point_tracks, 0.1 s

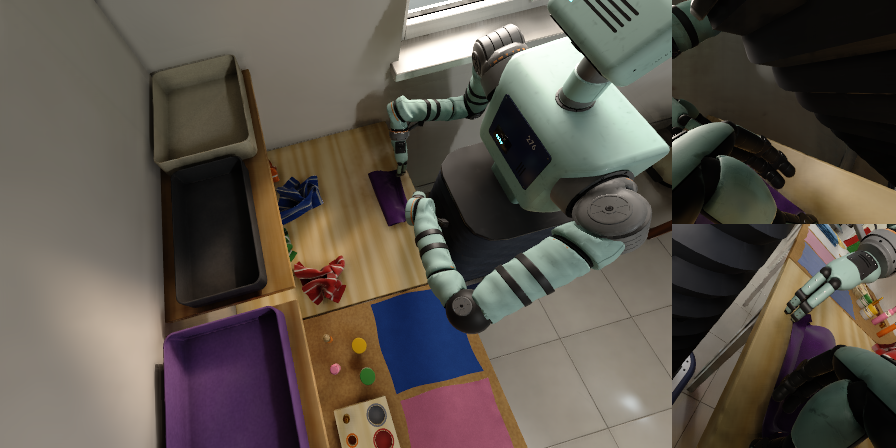R 230 -203 1082, 7 40 92, -1 92 -40, 34, tips 13 16 104, 18 62 105, 3 62 106. L 270 -49 1012, 7 40 92, -17 91 -38, 34, tips 13 -16 105, 17 -63 105, 3 -63 105. Base. Camera 955, -7 -40 -92
0: (403.2, 145.7, 0.972)
1: (398.1, 160.5, 1.092)
2: (399.2, 173.1, 1.071)
3: (0.013, 0.016, 0.104)
4: (0.018, 0.062, 0.105)
5: (0.003, 0.062, 0.106)
10: (422.1, 191.0, 0.902)
11: (414.5, 215.7, 1.002)
12: (415.5, 201.4, 1.022)
13: (0.013, -0.016, 0.105)
14: (0.017, -0.063, 0.105)
15: (0.003, -0.063, 0.105)
base: (0.000, 0.000, 0.000)

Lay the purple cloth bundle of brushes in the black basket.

0: (403.7, 144.6, 0.966)
1: (398.4, 159.6, 1.086)
2: (399.4, 172.3, 1.065)
4: (0.018, 0.063, 0.106)
10: (422.3, 189.8, 0.896)
11: (414.6, 214.8, 0.996)
12: (415.7, 200.4, 1.016)
13: (0.012, -0.016, 0.105)
